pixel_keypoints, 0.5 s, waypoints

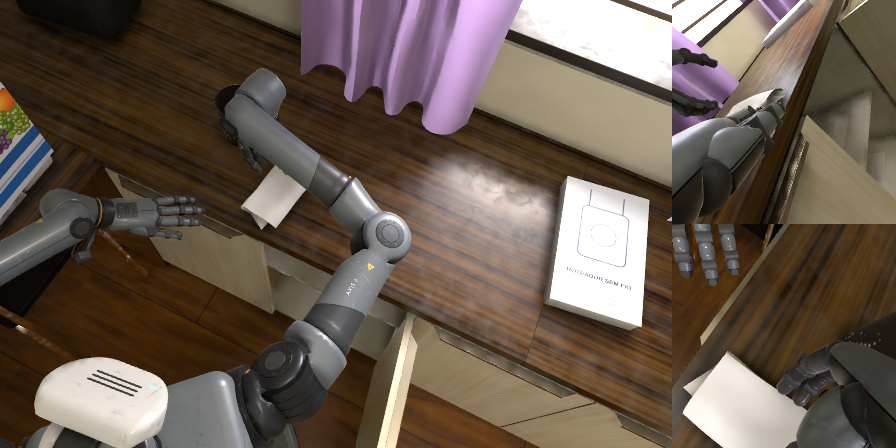R -141 -127 1167, 42 64 65, -73 -18 66, 72, tips 16 2 124, 28 91 125, 6 91 125, -17 92 121. L -400 15 1198, 12 28 95, -96 28 3, 28, tips 58 -103 74, 33 -142 96, 6 -153 101, -22 -144 97. Camera 1883, 5 -43 -90

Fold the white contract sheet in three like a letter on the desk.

R414354523456418519428411522t500500500i500501500m500500500r500500500 L299485501315511501332505501t500500499i500499501m500500500
